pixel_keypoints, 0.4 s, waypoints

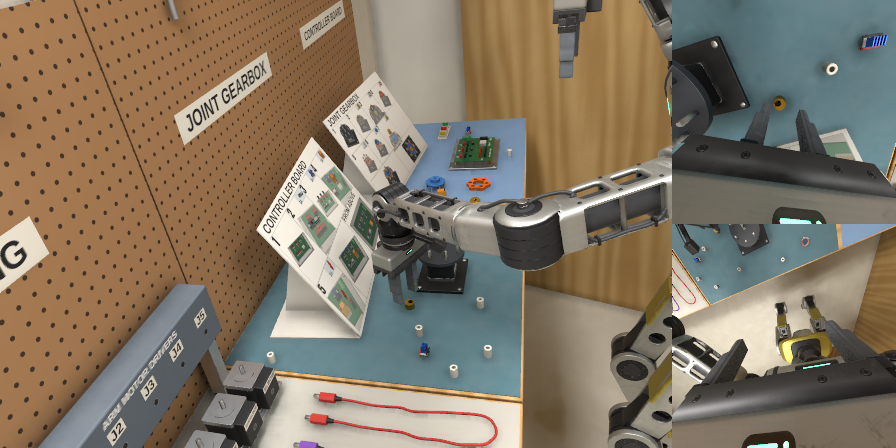R 399 -282 909, 17 85 50, 41 -53 75, 110. L 140 136 1077, 18 85 50, -69 47 -55, 36. Base. Camera 728, -18 -85 -50

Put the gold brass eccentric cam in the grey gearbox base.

R734145500 L584560473562619509583600501
